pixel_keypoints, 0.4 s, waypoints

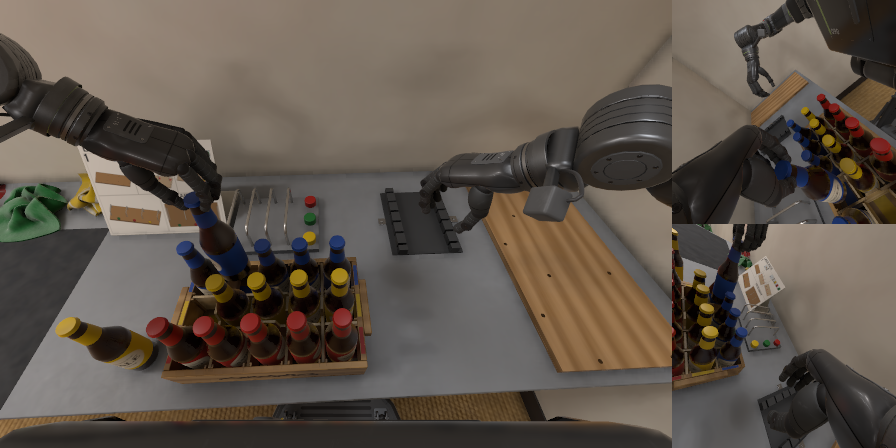R 178 -14 434, -3 59 80, -70 -59 41, 43, tips 15 18 125, 21 76 125, 3 76 125, -13 76 121, -27 79 109. L -214 -32 391, 6 56 83, -100 7 2, 19, tips 15 -31 124, 21 -64 125, 4 -66 126, -13 -59 122, -28 -61 109. Base. Head 0 52. Camera 1435, 0 -61 -79

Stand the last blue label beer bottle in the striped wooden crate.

R639400500622502502591471498t500501500i500500500m500500500r500500500l500499500 L308380531352476523368474524t502484495i499511496m500506498r500500500l500500500 B500500500 E499500
